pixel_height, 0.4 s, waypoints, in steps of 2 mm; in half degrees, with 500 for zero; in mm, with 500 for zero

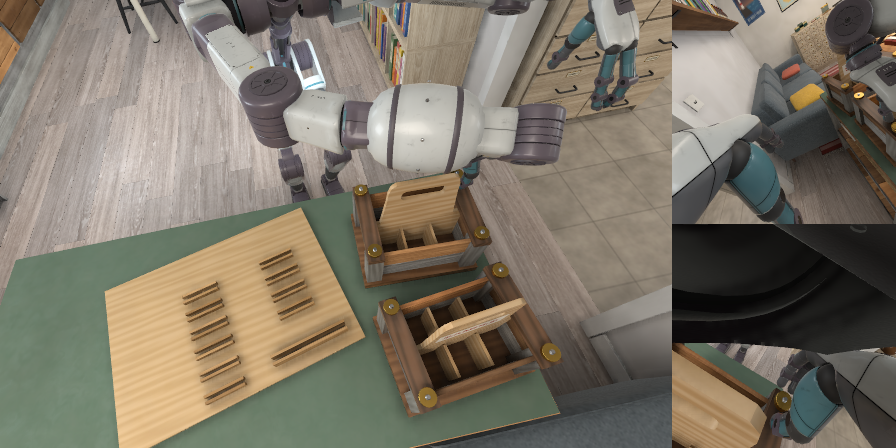R 240 613 483, 0 100 0, -16 0 99, 41, tips 21 27 153, 34 88 154, 9 89 154. L 477 477 605, 1 100 0, -34 0 94, 119, tips 21 14 152, 30 -130 154, 6 -130 154. Camera 1523, -6 86 50, 100 7 0

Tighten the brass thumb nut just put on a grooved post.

R457171455500500501491t500505500i500495500m500496500 L577080523
